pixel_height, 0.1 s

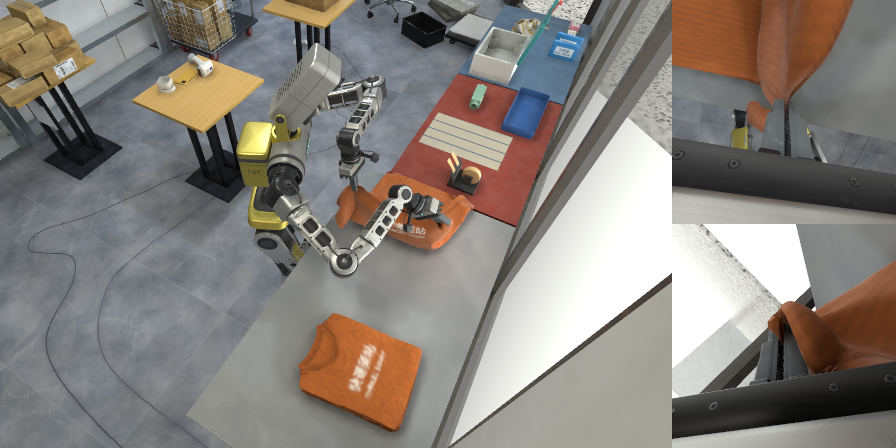R 384 1113 858, 82 57 -9, -49 76 42, 3. L 79 1116 1019, 14 98 -15, -47 -7 -88, 2. Base. Camera 1391, 1 80 60, 100 -1 0

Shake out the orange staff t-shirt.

R446216277501496500502 L355184274500496500498 B500500480
